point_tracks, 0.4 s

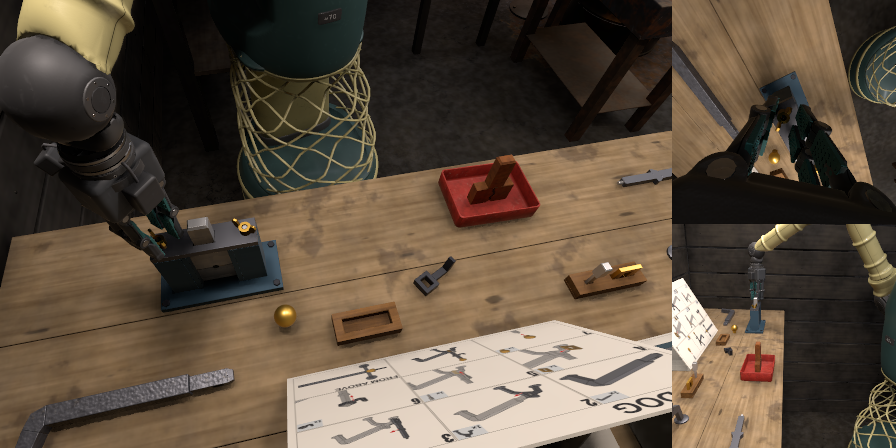R -240 11 553, -1 54 84, 49 -73 48, 26. Base. Camera 629, 1 -54 -84
0: (113.2, 172.7, 0.452)
1: (140.0, 244.3, 0.542)
2: (164.4, 218.6, 0.564)
base: (0.000, 0.000, 0.000)

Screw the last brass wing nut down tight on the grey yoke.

0: (107.7, 165.3, 0.441)
1: (152.5, 240.2, 0.531)
2: (144.6, 213.0, 0.553)
